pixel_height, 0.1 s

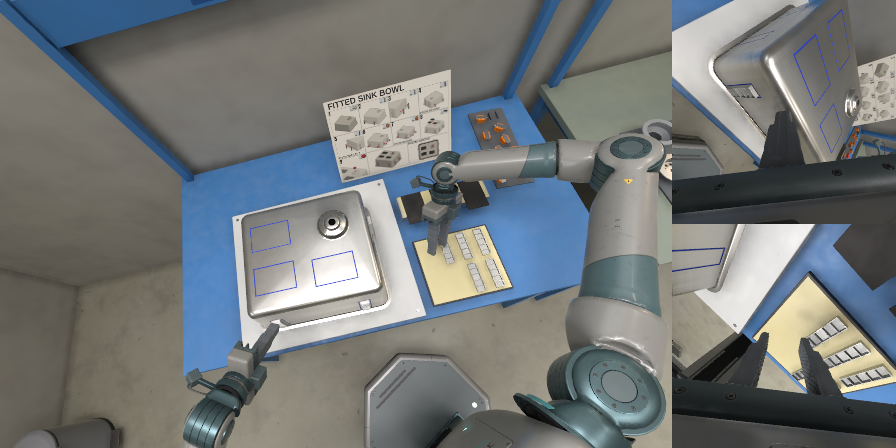R 183 937 313, -3 85 -52, 69 39 61, 46. L -270 814 68, 18 71 69, 17 -71 68, 0. Base. Camera 1018, -12 91 39, 99 13 0

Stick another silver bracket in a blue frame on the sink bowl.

R453253073483520473500 B500500500
